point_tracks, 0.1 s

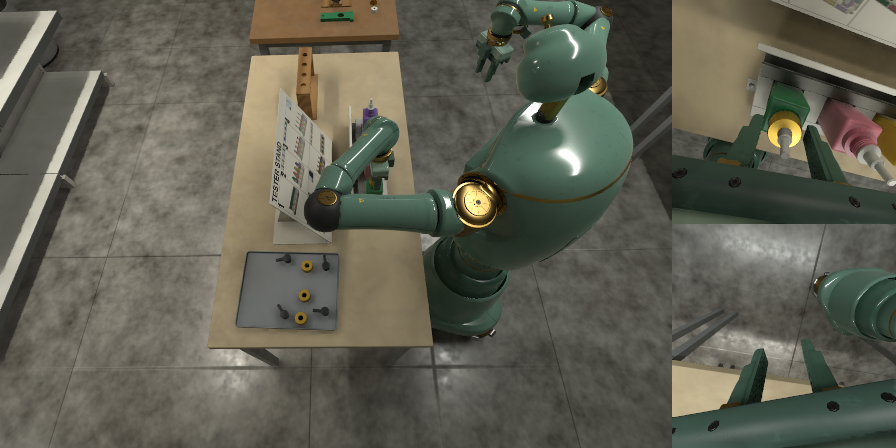R 489 -499 1188, 3 46 89, 40 81 -43, 40. L 121 -137 1100, 3 46 89, -8 -89 46, 47. Base. Camera 1071, -3 -45 -89
0: (496.0, 39.3, 1.081)
1: (477.6, 66.7, 1.201)
2: (488.1, 78.0, 1.175)
10: (377.4, 153.8, 0.993)
11: (373.1, 169.3, 1.116)
12: (375.9, 187.5, 1.085)
base: (0.000, 0.000, 0.000)

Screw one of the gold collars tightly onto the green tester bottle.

10: (377.4, 153.8, 0.993)
11: (373.1, 169.4, 1.115)
12: (376.0, 187.6, 1.085)
